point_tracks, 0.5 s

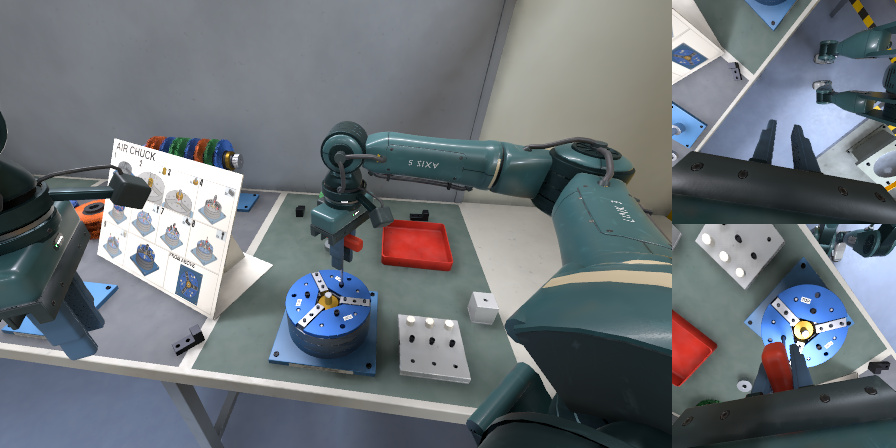R 11 62 557, -1 83 56, -63 43 -64, 17. L -248 107 302, 0 82 57, 37 53 -76, 22. Base. Head -37 34. Camera 519, 0 -82 -57
0: (342.8, 199.9, 0.489)
1: (347.5, 252.2, 0.569)
2: (334.8, 262.6, 0.545)
10: (10.0, 233.5, 0.234)
11: (77.4, 349.5, 0.286)
12: (88.4, 315.4, 0.318)
base: (0.000, 0.000, 0.000)
head: (-0.648, 0.602)

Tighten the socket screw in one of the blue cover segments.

0: (342.9, 202.1, 0.492)
1: (345.1, 256.4, 0.565)
2: (337.3, 261.6, 0.553)
10: (10.0, 233.8, 0.234)
11: (77.4, 349.7, 0.286)
12: (88.4, 315.6, 0.318)
